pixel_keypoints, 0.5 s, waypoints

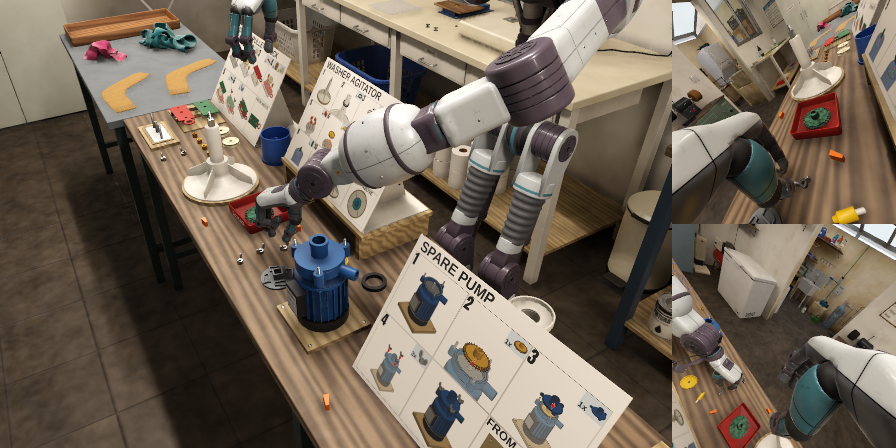R -176 -394 1281, 2 81 59, -57 49 -65, 49, tips 21 23 153, 33 92 155, 9 93 154. L -138 22 1363, -6 78 62, 91 30 -29, 8, tips 22 -38 153, 24 -78 155, 8 -54 93. Base. Camera 879, -2 -81 -59

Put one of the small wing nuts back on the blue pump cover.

R416157500433232502410247498t500499500i500501500m500500500 L444471518451532516438526517t500500500i500500500m500500500 B500500500
